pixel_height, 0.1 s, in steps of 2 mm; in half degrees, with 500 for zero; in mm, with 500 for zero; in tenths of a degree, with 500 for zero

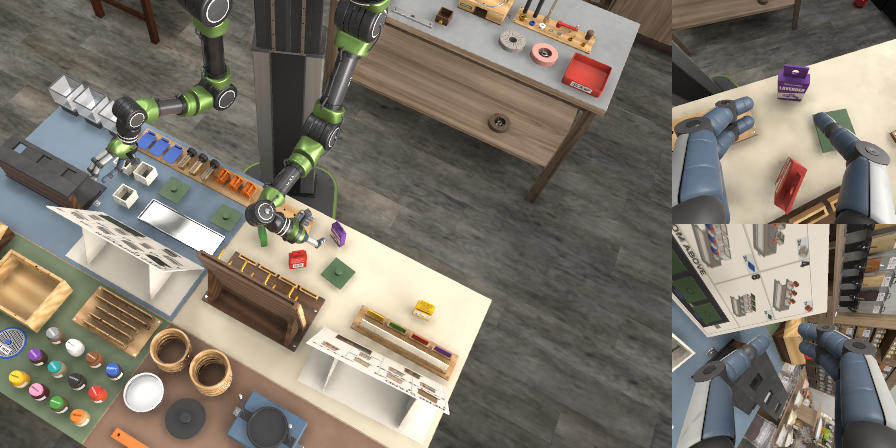R -610 1545 1002, -60 50 -63, -35 -86 -36, 32, tips 0 -25 145, 12 23 146, -12 24 147. L 60 1660 904, 57 71 42, 59 1 -81, 66, tips 0 42 145, 12 -41 147, -12 -41 146. Base. Camera 2602, 7 87 49, 100 -8 0

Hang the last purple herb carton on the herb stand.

R099176528500500500501t500500500i500500500m500500500 L325231459501495498501t500500500i500500500m500500501 B500500500
